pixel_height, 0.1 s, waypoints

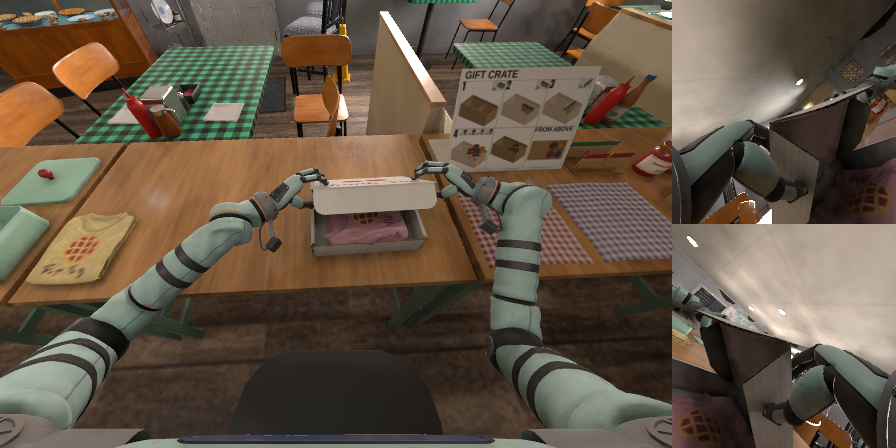R 201 388 380, -73 62 27, -46 -75 47, 36, tips 11 16 104, 17 64 105, 4 63 105. L -40 388 358, 67 62 40, -37 76 -54, 41, tips 12 -13 105, 17 -66 105, 3 -66 105. Base. Head 0 47. Camera 542, 0 82 57, 100 0 0

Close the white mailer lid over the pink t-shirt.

R418187149504500500498t501502500i500497500m500500500 L319194149505500500485t500497500i500502500m500500500 B500499500
